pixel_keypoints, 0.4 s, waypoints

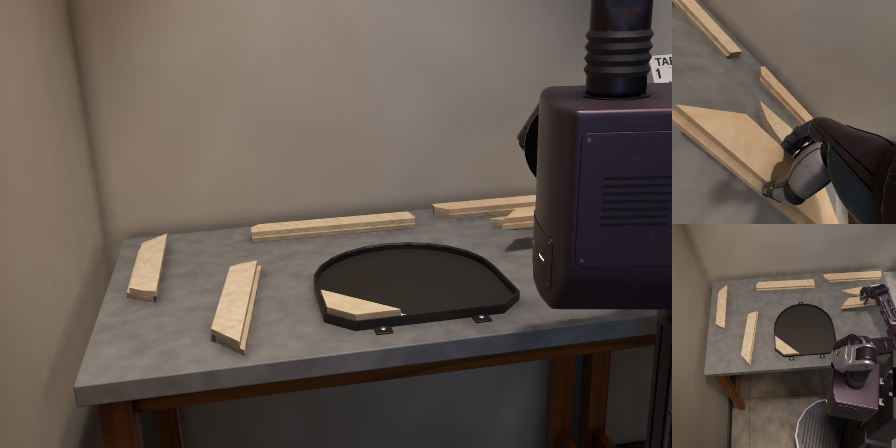R 440 -34 1455, 5 95 31, -23 -29 93, 43, tips 13 12 105, 17 68 105, 4 68 105, -11 68 102, -23 63 92. Base. Camera 527, -5 -95 -32

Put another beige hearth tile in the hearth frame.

R689395462696491469675484454t501537487i500478495m501488497r500495499l500500500
